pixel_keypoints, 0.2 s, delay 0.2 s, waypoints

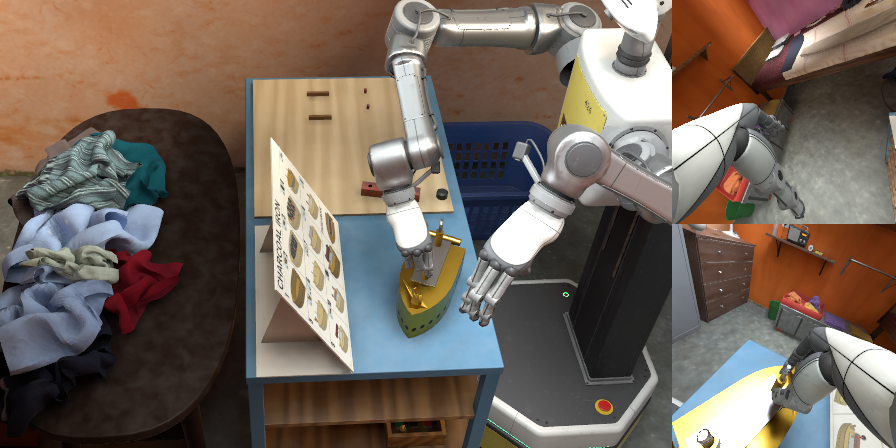R 183 84 1783, 24 68 69, 13 69 -72, 10, tips 15 32 134, 16 69 135, 7 48 69, -12 46 61. L 238 93 1302, -3 71 71, 72 -48 51, 104, tips 9 10 133, 25 -112 135, 7 -113 135, -11 -113 131. Base. Camera 1446, 3 -71 -71

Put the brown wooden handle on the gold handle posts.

R579497497587547499591566496t500497500i500503500m500499509r500497509 L672508500684561500632625500 B500500500
